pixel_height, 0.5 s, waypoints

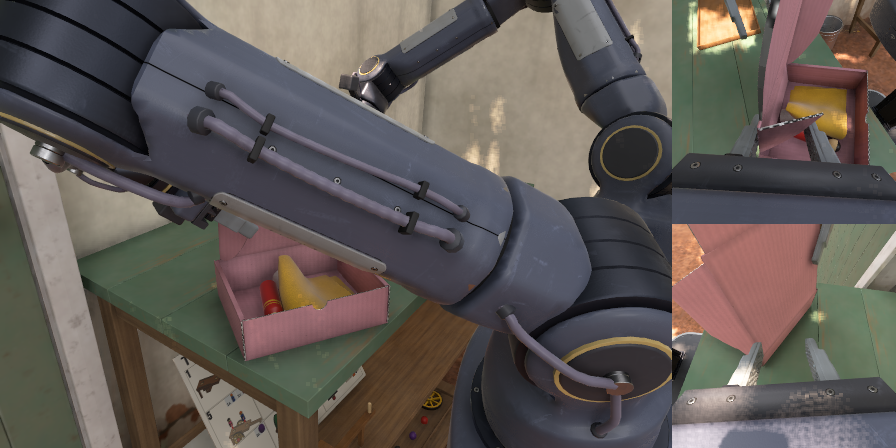R -15 276 780, -43 66 -61, -88 -15 46, 51. L -137 279 636, 55 67 50, 54 17 -82, 50. Base. Camera 427, 0 41 91, 100 0 0

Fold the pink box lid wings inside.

R331160174479525479507 L237217147500500500495 B500500500
